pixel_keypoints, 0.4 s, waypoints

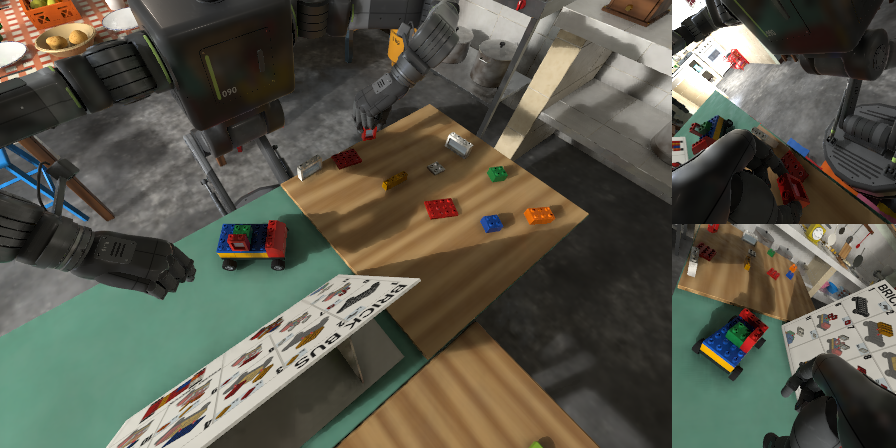R -272 87 517, 1 55 84, 100 -5 3, 28, tips 14 17 124, 15 76 125, 6 44 74, -10 40 66, -22 39 60. L 80 -232 755, 0 54 84, 97 -19 12, 15, tips 15 -25 124, 15 -66 125, 7 -44 67, -10 -40 59, -21 -40 53. Base. Camera 592, -1 -55 -84

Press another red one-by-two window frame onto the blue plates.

R294523498321579499347576499t500499500m500500499r500500500l501500499 L501306408506377419496379422t502479493i503521493m500499496r500499498l500499499 B500500500
